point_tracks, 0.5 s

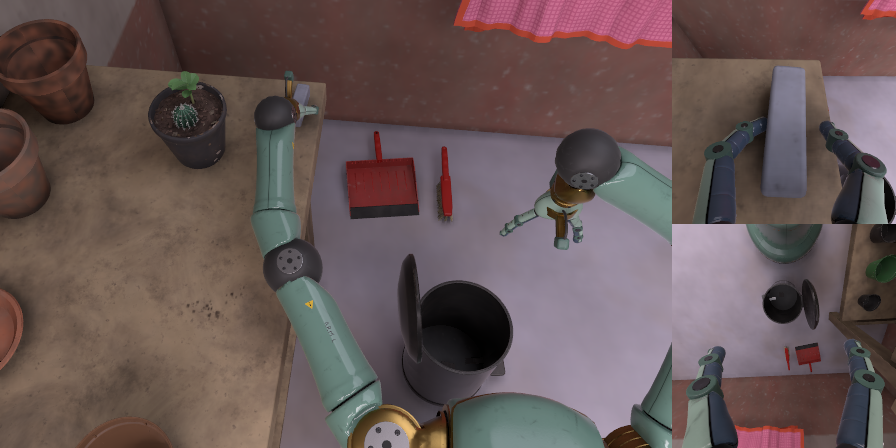R 282 15 784, 1 50 86, -99 -9 7, 83, tips 0 -50 96, 0 49 97. L -72 -223 1077, 14 -30 94, 98 15 -10, 36, tips 0 32 97, 0 -16 97. Camera 1716, -1 -50 -86
0: (570.2, 184.4, 0.680)
1: (578.6, 237.0, 0.780)
2: (502.1, 230.2, 0.787)
3: (0.000, -0.050, 0.096)
4: (0.000, 0.049, 0.097)
10: (282.0, 112.2, 0.964)
11: (311.4, 106.8, 1.074)
12: (282.1, 102.9, 1.080)
13: (0.000, 0.032, 0.097)
14: (0.000, -0.016, 0.097)

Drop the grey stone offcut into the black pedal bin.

0: (570.4, 184.4, 0.680)
1: (578.6, 237.0, 0.780)
2: (502.1, 230.2, 0.787)
10: (282.2, 112.2, 0.964)
11: (303.0, 105.6, 1.076)
12: (290.7, 104.0, 1.078)
13: (0.000, -0.013, 0.074)
14: (0.000, 0.028, 0.056)
